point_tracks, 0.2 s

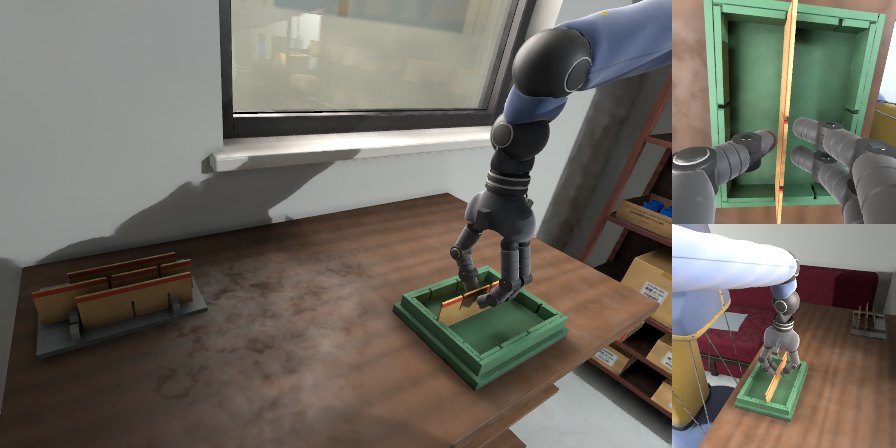R 250 112 644, -6 92 39, 54 36 -76, 14, tips 0 -19 176, 15 18 177, -15 18 178. Camera 447, 11 -88 -46
0: (496.0, 224.2, 0.597)
1: (472.3, 283.5, 0.657)
2: (488.7, 293.2, 0.631)
3: (0.000, -0.019, 0.176)
4: (0.015, 0.018, 0.177)
5: (-0.015, 0.018, 0.178)

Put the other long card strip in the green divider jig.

0: (496.5, 223.3, 0.597)
1: (472.5, 282.7, 0.657)
2: (489.5, 292.6, 0.630)
4: (0.015, 0.018, 0.178)
